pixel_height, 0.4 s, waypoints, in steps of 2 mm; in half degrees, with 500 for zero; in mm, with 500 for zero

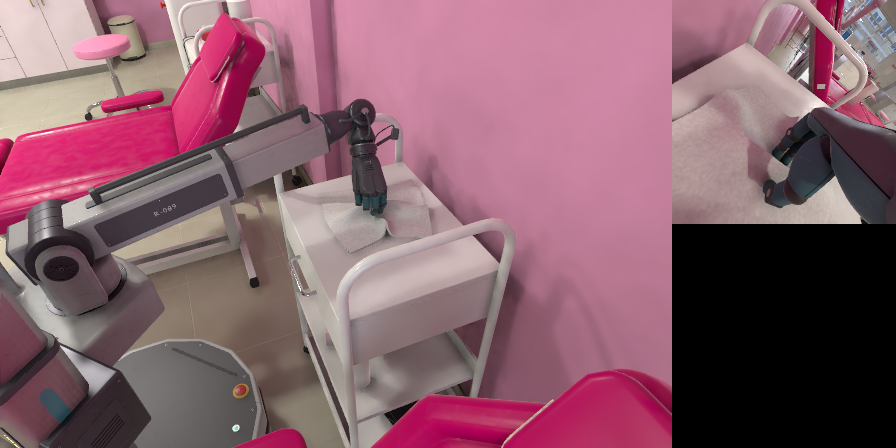R 54 676 868, 0 100 0, 16 0 -99, 24, tips 14 9 122, 24 49 119, 6 48 122, -9 31 78, -18 32 70. Camera 1453, -4 63 77, 100 7 0

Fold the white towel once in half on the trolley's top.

R375207392500499501484t501515499i499503501m500505500r500499496l501499497
